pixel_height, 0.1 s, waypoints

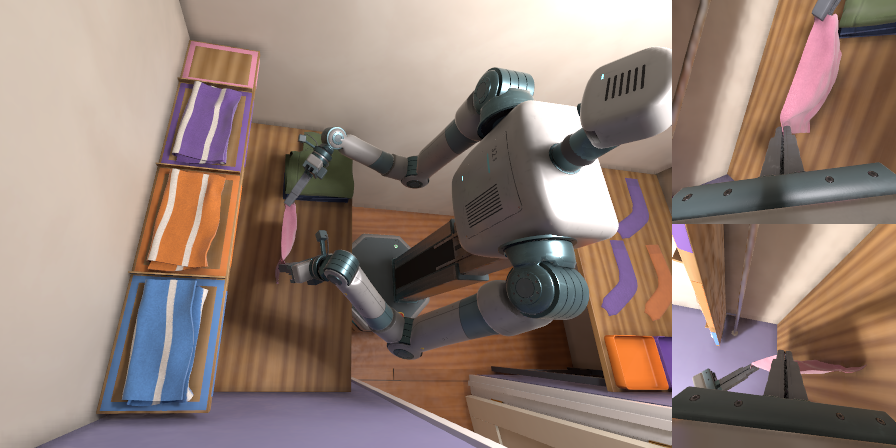R 16 980 435, -52 38 -77, 14 92 36, 2. L 12 974 213, -53 83 16, 80 43 41, 2. Base. Camera 1202, 16 92 35, 98 -17 0

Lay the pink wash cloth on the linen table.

R298204201503500502498 L295269206504501490498 B500500500
